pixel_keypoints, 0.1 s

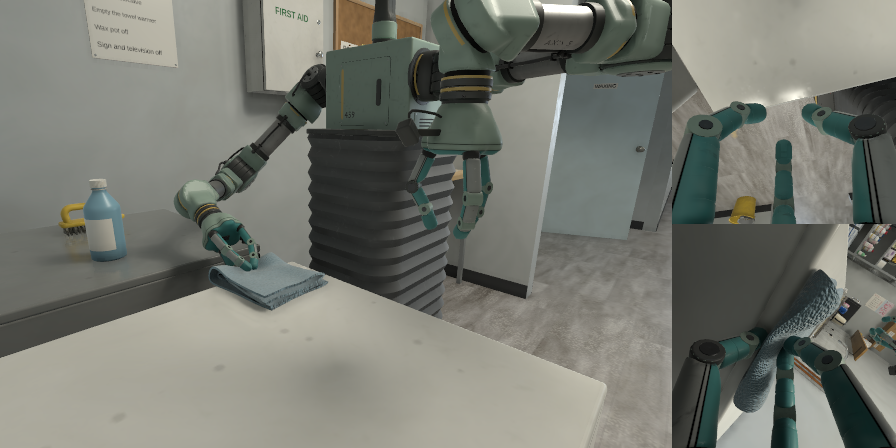R -183 86 758, 64 61 -47, 34 -77 -54, 12, tips 0 -26 149, 6 5 150, -6 5 150. L 155 -3 485, -1 97 26, -88 -13 46, 40, tips 0 28 147, 24 -14 146, -24 -14 147. Camera 302, 1 -97 -26

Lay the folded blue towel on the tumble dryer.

R384507499411565494413555502t500514495i486490491m514491491 L624356499595492497637500502t500500500i500500500m500500500
